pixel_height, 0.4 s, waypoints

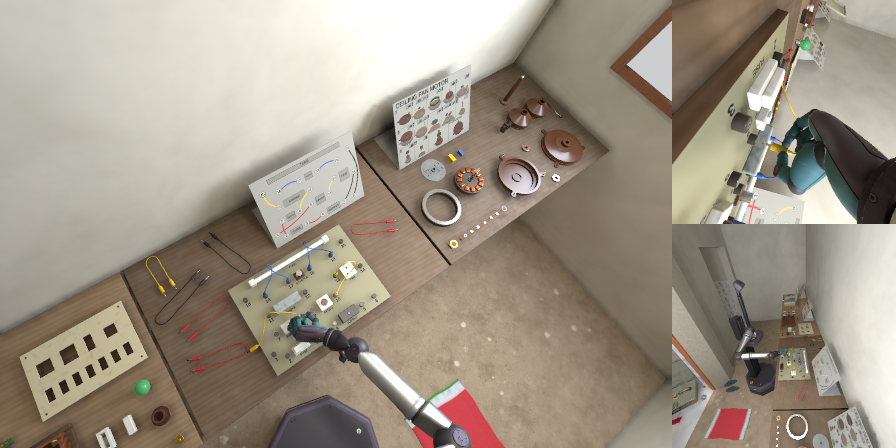R -15 1249 210, -41 39 83, -91 -6 -42, 1, tips 18 35 106, 19 56 108, 7 45 63, -10 43 56, -22 41 51. Base. Camera 1323, 8 91 40, 100 -9 0

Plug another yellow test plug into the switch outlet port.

R297314068500500500499t501506497i501494497m500500500r500500500l500500500 B500500500
